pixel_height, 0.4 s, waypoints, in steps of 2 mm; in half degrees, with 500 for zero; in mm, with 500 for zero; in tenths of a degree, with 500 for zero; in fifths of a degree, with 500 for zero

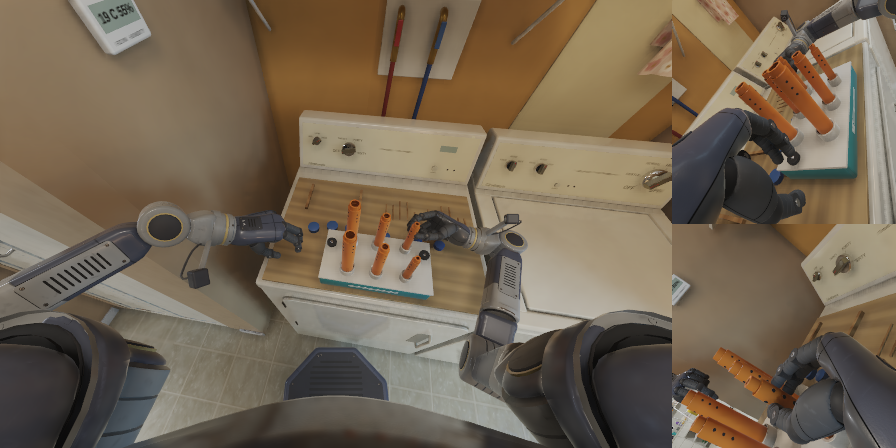R 210 493 320, -94 -3 -35, -35 2 94, 13, tips 15 33 124, 23 61 125, 7 62 124, -11 42 56, -22 42 51. L -116 464 250, 26 96 9, -90 27 -33, 35, tips 15 -22 125, 24 -72 126, 7 -72 126, -10 -40 66, -21 -39 60. Base. Head 0 55. Camera 1565, 0 82 57, 100 0 0

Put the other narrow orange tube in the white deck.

R414233531500500500487t502521492i498489496m499490496r500500500l500500500 L285249550500500500501t499501500i500499500m500500500r500500500l500499499 B500500500 E499500
